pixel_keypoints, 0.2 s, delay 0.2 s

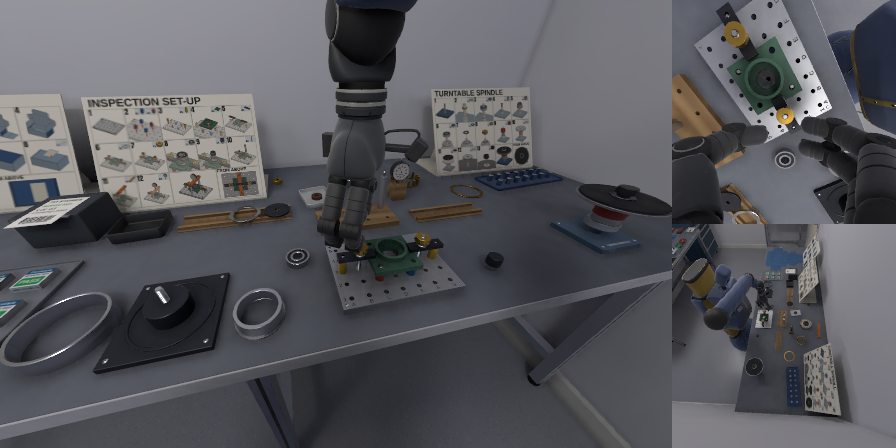R 31 12 374, 1 82 57, -36 53 -77, 37, tips 0 -30 159, 15 29 160, -15 29 160. Base. Head -3 34. Camera 318, 0 -83 -56

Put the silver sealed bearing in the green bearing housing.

R493401535497489538492522517t500496500i500504500m500504500 B500500500
